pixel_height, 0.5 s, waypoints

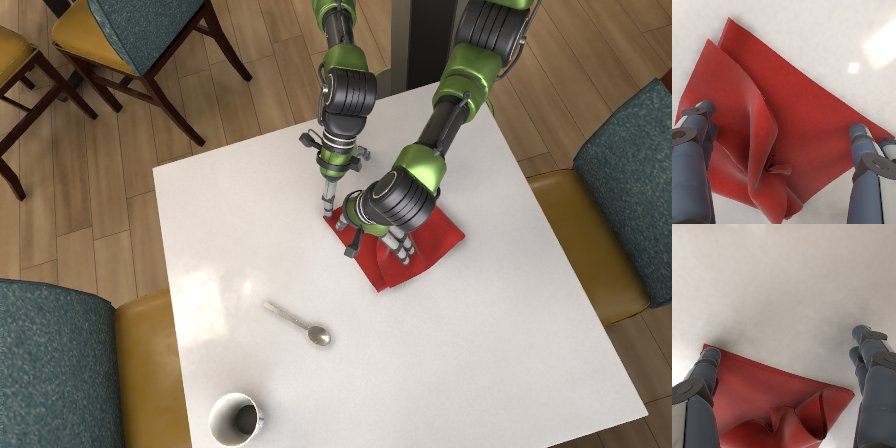R -69 857 454, 3 100 6, 49 -7 87, 126, tips 0 -74 146, 12 74 147, -12 74 147. L -15 858 326, 6 100 -4, -88 7 47, 126, tips 0 76 146, 12 -74 147, -12 -74 147. Camera 879, -9 92 39, 99 10 0

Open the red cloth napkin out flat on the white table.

R345183014500500500500t500499500i500500500m500500500 L372239018500500499500t500498500i500500500m500501500
